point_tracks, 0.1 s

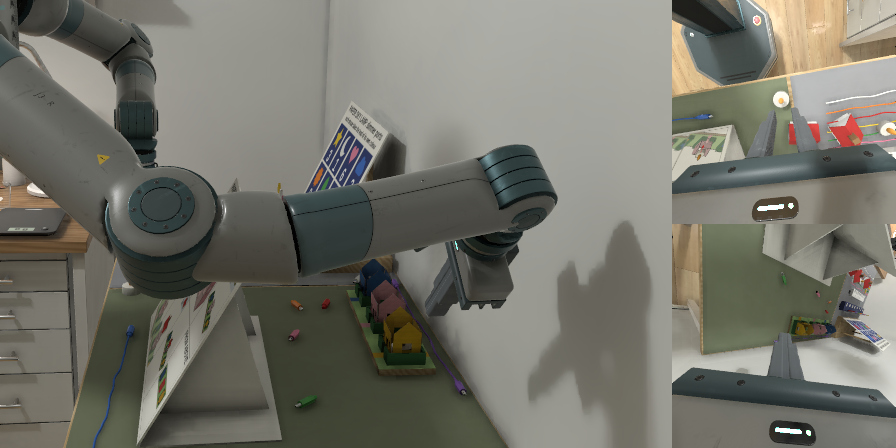R 127 102 1025, -19 53 83, -14 -85 51, 0. L -378 57 1573, -5 96 29, -14 -30 95, 28. Base. Camera 1412, 5 -95 -29
0: (467.0, 256.7, 0.925)
1: (438.0, 311.3, 1.019)
2: (434.7, 297.0, 1.030)
10: (137.2, 192.2, 1.538)
11: (139.8, 248.3, 1.596)
12: (137.4, 256.6, 1.551)
base: (0.000, 0.000, 0.000)

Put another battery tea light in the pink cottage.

0: (467.3, 256.9, 0.925)
1: (438.2, 311.5, 1.019)
2: (434.9, 297.1, 1.030)
10: (129.0, 201.0, 1.542)
11: (131.7, 256.7, 1.600)
12: (129.2, 265.2, 1.554)
